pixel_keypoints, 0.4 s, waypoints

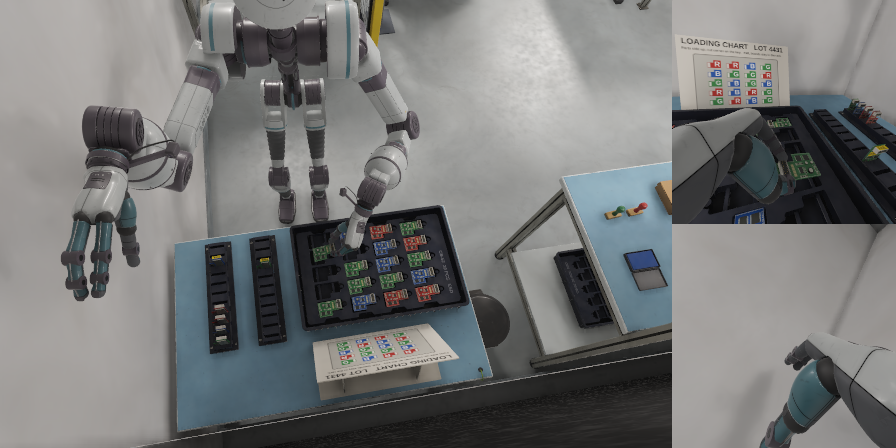R -356 76 700, 3 98 22, 4 21 -98, 119, tips 21 -14 152, 30 130 154, 6 130 154. L -8 82 1579, -60 41 68, -17 -90 39, 13, tips 22 -35 153, 23 -80 155, 9 -56 78. Base. Camera 1582, 2 -40 -92

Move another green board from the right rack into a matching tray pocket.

R268459500t500500500i500500500m500500500 L517514503496529502496536505t502482495i503519494m500500500 B500500500
